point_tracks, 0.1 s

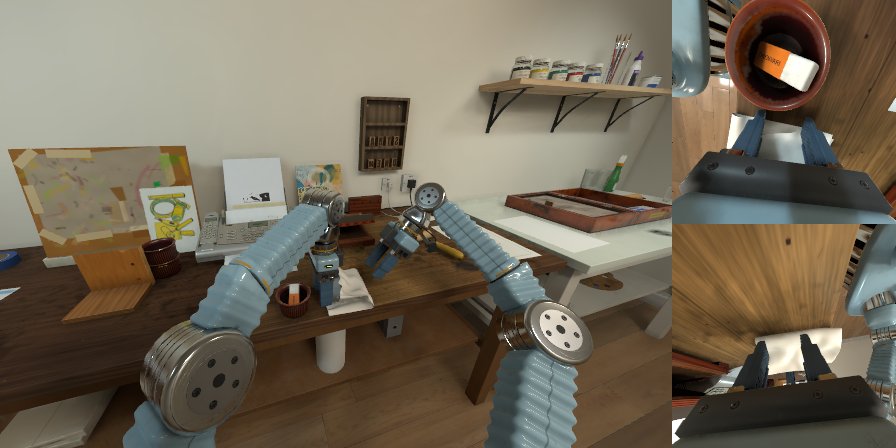R 103 116 594, -59 78 20, 22 39 -89, 45. L -33 170 557, -3 92 39, -31 -38 87, 51. Camera 390, 0 -92 -40
0: (403.1, 231.5, 0.570)
1: (369.4, 260.0, 0.623)
2: (378.6, 274.0, 0.565)
10: (321.9, 249.2, 0.510)
11: (318.2, 282.8, 0.588)
12: (325.5, 301.3, 0.526)

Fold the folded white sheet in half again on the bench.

0: (402.8, 231.6, 0.570)
1: (369.2, 260.1, 0.624)
2: (378.4, 274.0, 0.565)
10: (322.0, 250.3, 0.512)
11: (318.1, 283.8, 0.590)
12: (325.3, 302.2, 0.527)
